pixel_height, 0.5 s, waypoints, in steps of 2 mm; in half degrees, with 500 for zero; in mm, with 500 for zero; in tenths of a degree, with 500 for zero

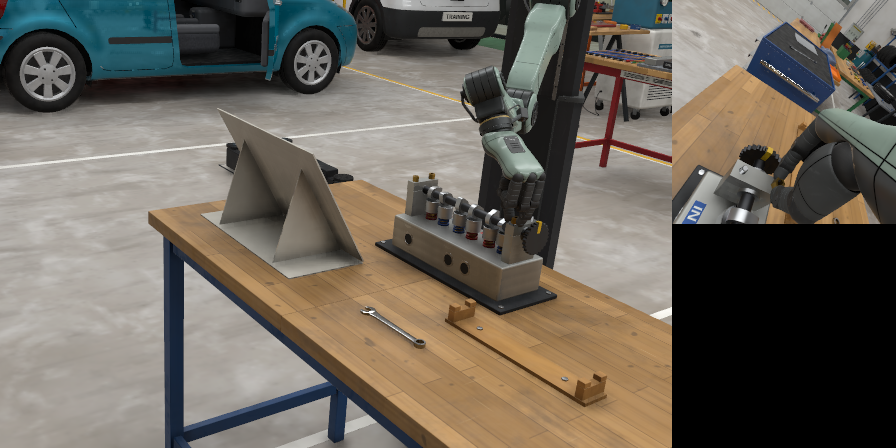R 386 507 1466, 1 100 0, 45 0 -89, 0, tips 18 42 147, 24 68 150, 8 52 79, -13 50 71. Base. Camera 1549, 2 35 94, 100 -7 0

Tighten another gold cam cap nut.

R515215521500562500500t506519494i502479491m500501497r500503497 B500500500
